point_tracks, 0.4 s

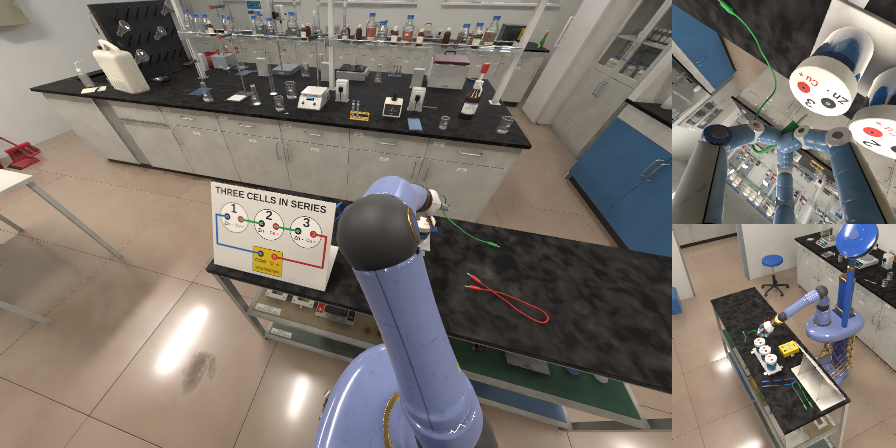R 322 -62 767, 52 1 85, -83 -20 51, 1, tips 0 -13 133, 1 1 127, -10 7 133. Base. Head 15 47. Camera 703, 0 -68 -73
0: (422.3, 201.7, 0.665)
1: (432.2, 205.3, 0.762)
2: (425.7, 204.3, 0.772)
3: (0.000, -0.013, 0.133)
4: (0.001, 0.001, 0.127)
5: (-0.010, 0.007, 0.133)
base: (0.000, 0.000, 0.000)
head: (0.260, 0.821)

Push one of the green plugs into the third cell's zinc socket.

0: (410.9, 207.5, 0.691)
1: (422.8, 209.4, 0.786)
2: (417.0, 208.6, 0.797)
3: (0.000, -0.006, 0.128)
4: (0.001, 0.001, 0.128)
5: (-0.004, -0.002, 0.126)
head: (0.259, 0.821)
